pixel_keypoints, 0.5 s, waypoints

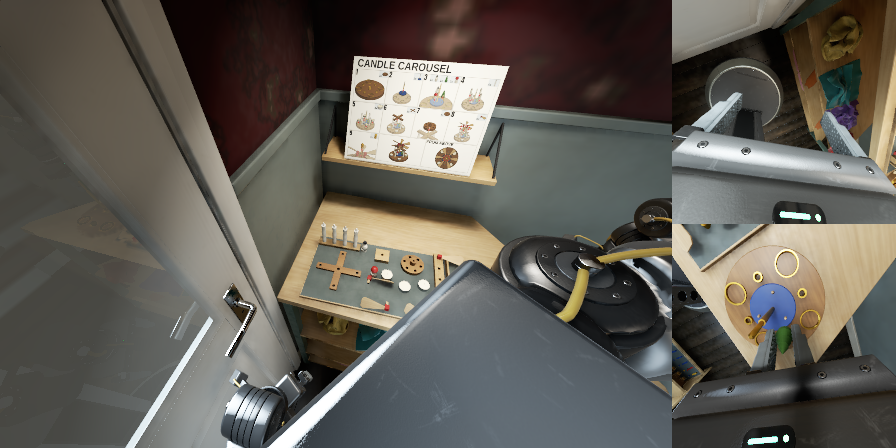R 613 172 658, -13 64 76, 46 -64 61, 22. L -110 406 562, 9 49 87, 72 -64 28, 110. Base. Head -38 47. Camera 747, 0 -69 -73

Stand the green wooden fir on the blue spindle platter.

R744579577707611578707603557 L436770501 B500500500
